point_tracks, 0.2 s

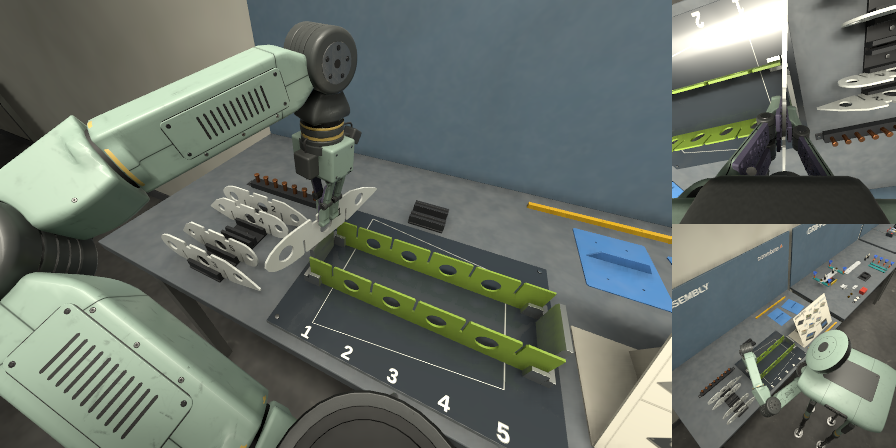R -20 -22 477, 0 73 68, -76 -45 48, 4. Base. Head 15 43. Camera 458, 0 -73 -69
0: (322.2, 152.5, 0.395)
1: (329.0, 214.1, 0.472)
2: (319.7, 208.7, 0.483)
base: (0.000, 0.000, 0.000)
head: (0.265, 0.756)

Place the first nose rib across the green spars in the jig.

0: (338.3, 155.0, 0.389)
1: (342.3, 216.1, 0.468)
2: (333.1, 212.3, 0.475)
